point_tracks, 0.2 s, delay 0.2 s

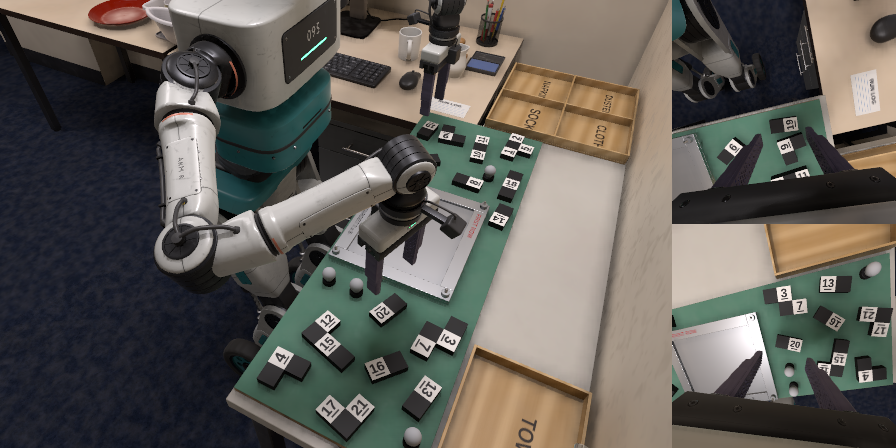R 97 81 832, 2 62 79, -74 54 -40, 78. L 250 -315 1246, 0 70 72, 54 -61 58, 79. Base. Camera 788, -1 -69 -72
0: (397.0, 227.8, 0.737)
1: (410.5, 253.9, 0.852)
2: (370.9, 286.7, 0.812)
10: (438.3, 57.8, 1.160)
11: (439.3, 92.9, 1.275)
12: (423.2, 110.3, 1.218)
base: (0.000, 0.000, 0.000)

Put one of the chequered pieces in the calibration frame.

0: (398.4, 225.9, 0.744)
1: (412.0, 259.3, 0.853)
2: (371.3, 288.6, 0.809)
10: (438.4, 57.7, 1.160)
11: (439.3, 92.8, 1.275)
12: (423.2, 110.3, 1.217)
